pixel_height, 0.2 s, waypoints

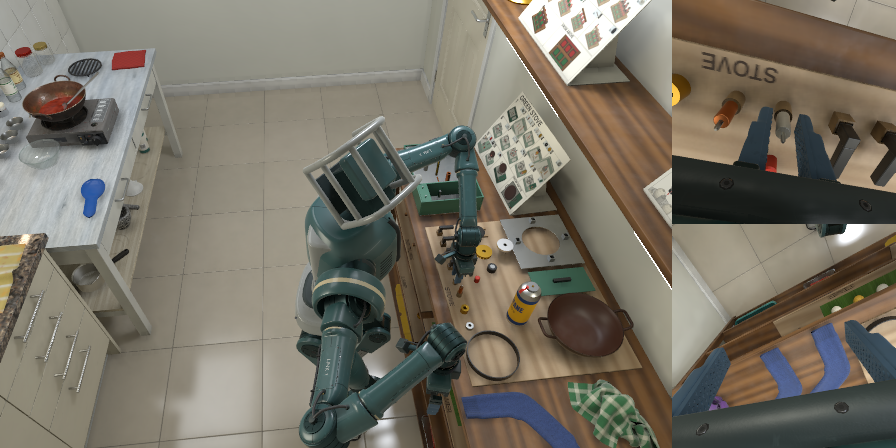R 209 1093 459, 0 100 0, 16 0 99, 110. L 385 1341 936, 0 100 0, -10 0 99, 23. Base. Camera 1390, -1 75 66, 100 1 0

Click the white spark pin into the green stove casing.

R432384297 L455276046500500500500 B500500500
